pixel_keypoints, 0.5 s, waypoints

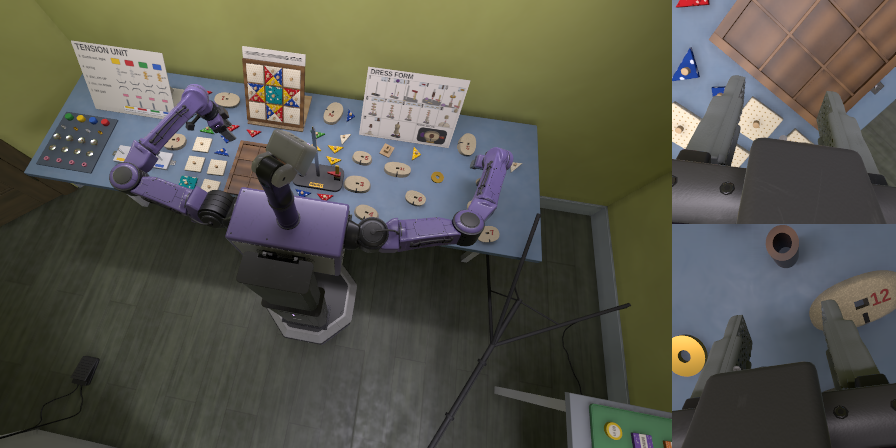R 601 -238 1395, 12 -5 99, 96 24 -10, 56. L -416 -363 1309, 25 26 93, 36 87 -34, 58. Base. Camera 1331, -1 -36 -93

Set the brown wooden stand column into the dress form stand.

R648410552633398541650404541 L375334500 B500500500
